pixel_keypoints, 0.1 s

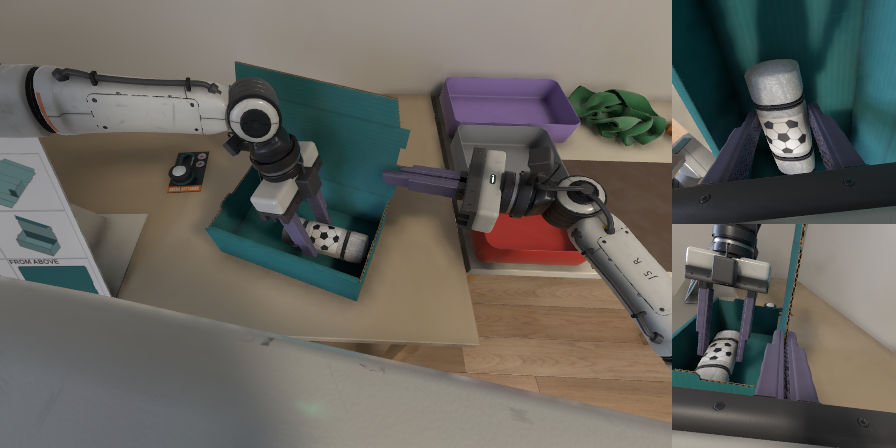R 93 -84 511, -92 -21 33, 35 -80 48, 2. L -35 21 562, 25 61 75, 36 -78 52, 58. Base. Head 12 58. Camera 543, 0 -53 -85

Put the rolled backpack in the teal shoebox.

R629443501552431503556420498 L458453512488496507473542513 B500500500
